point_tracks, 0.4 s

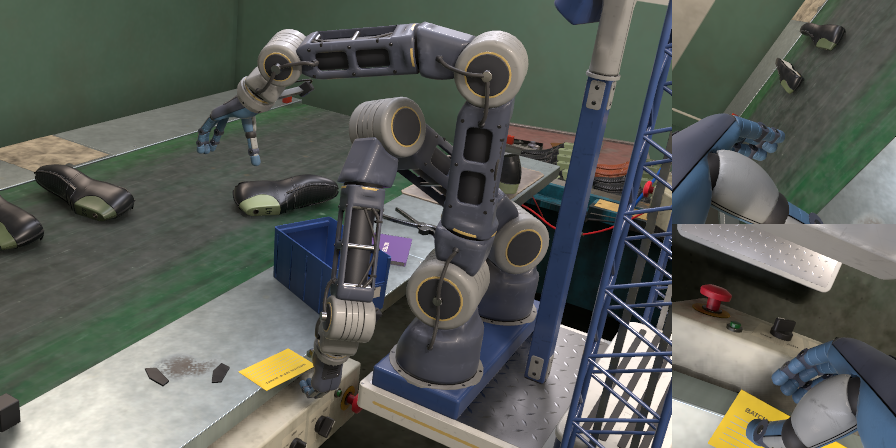R -41 263 1506, -45 3 89, 11 99 2, 35, tips 12 15 105, 17 63 105, 3 63 105, -10 64 102. L -179 -122 1424, -9 92 39, 84 28 -46, 81, tips 13 10 103, 18 -89 104, 3 -89 105, -11 -90 102. Camera 854, 9 -92 -39
0: (342.6, 375.7, 1.398)
1: (310.9, 351.8, 1.505)
2: (314.3, 381.7, 1.506)
3: (0.012, 0.015, 0.105)
4: (0.017, 0.063, 0.105)
5: (0.003, 0.063, 0.105)
6: (-0.010, 0.064, 0.102)
10: (234.4, 84.3, 1.377)
11: (254.7, 159.4, 1.401)
12: (209.0, 145.5, 1.447)
13: (0.013, 0.010, 0.103)
14: (0.018, -0.089, 0.104)
15: (0.003, -0.089, 0.105)
16: (-0.011, -0.090, 0.102)

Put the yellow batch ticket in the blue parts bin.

0: (335.2, 380.7, 1.427)
1: (304.6, 352.0, 1.531)
2: (306.8, 381.0, 1.537)
3: (0.013, 0.015, 0.104)
10: (234.5, 84.3, 1.377)
11: (254.7, 159.4, 1.401)
12: (209.0, 145.4, 1.447)
